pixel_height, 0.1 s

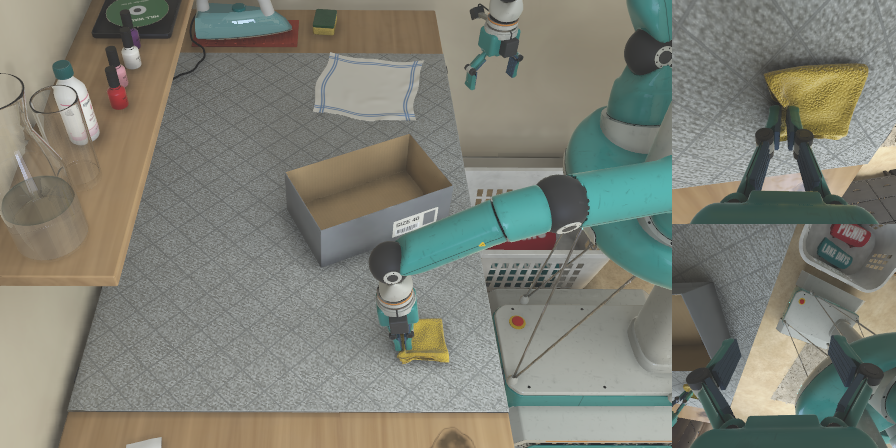R 347 923 1283, 0 100 0, 90 0 43, 96. L 134 1134 741, 16 99 -2, 99 -16 1, 6. Camera 1151, 0 74 68, 100 -1 0

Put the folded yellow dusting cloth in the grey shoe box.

R490080229 L404337028502499503498
